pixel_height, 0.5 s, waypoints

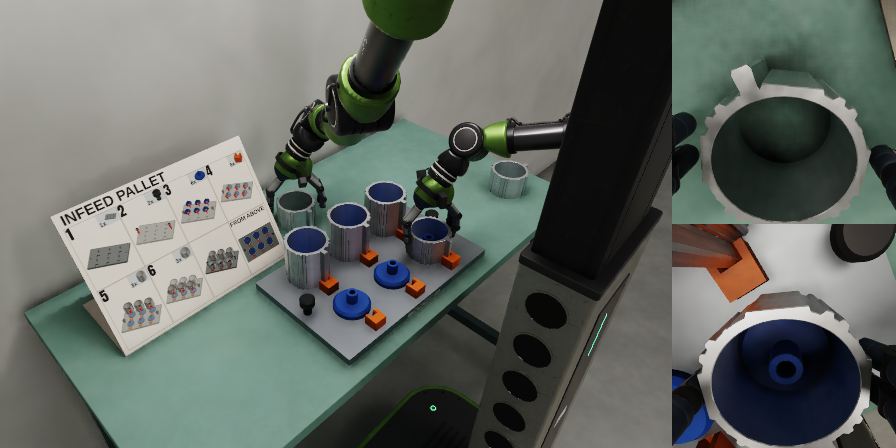R 210 792 958, 0 100 -1, 94 0 33, 88, tips 0 -52 145, 12 53 147, -12 53 146. L -102 810 1097, 1 100 0, -97 1 -26, 114, tips 0 66 145, 12 -65 147, -12 -65 147. Base. Camera 864, 0 62 78, 100 0 0

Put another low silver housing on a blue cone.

R428233072501501500502t500498500i500501500m500501500 L295204052500500500475t500486500i500512500m500512500 B500500500
